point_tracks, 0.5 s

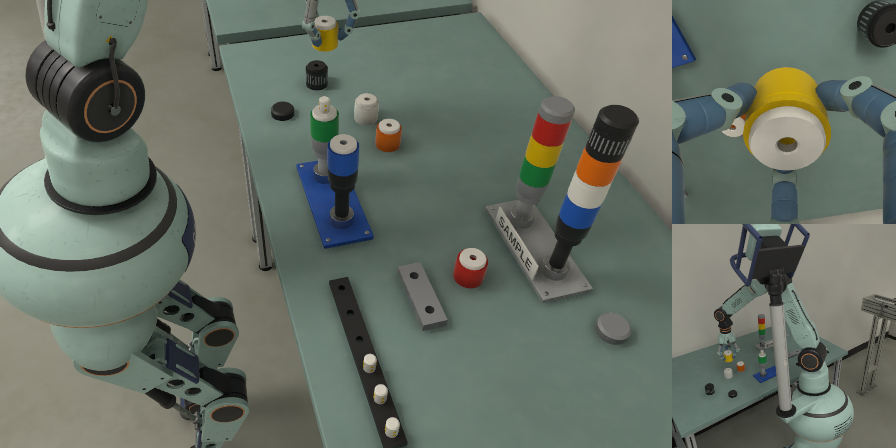R -21 -363 1171, -1 68 73, 51 -63 59, 41, tips 0 -27 146, 26 16 146, -24 15 146. Base. Camera 804, 1 -69 -73
0: (324.0, -30.2, 1.083)
1: (315.6, 39.1, 1.153)
2: (332.4, 24.8, 1.189)
3: (0.000, -0.027, 0.146)
4: (0.026, 0.016, 0.146)
5: (-0.024, 0.015, 0.146)
base: (0.000, 0.000, 0.000)

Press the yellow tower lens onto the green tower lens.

0: (322.4, -21.7, 0.977)
1: (315.3, 52.3, 1.050)
2: (329.4, 40.2, 1.078)
3: (0.000, 0.005, 0.128)
4: (-0.013, -0.007, 0.119)
5: (0.013, -0.007, 0.119)
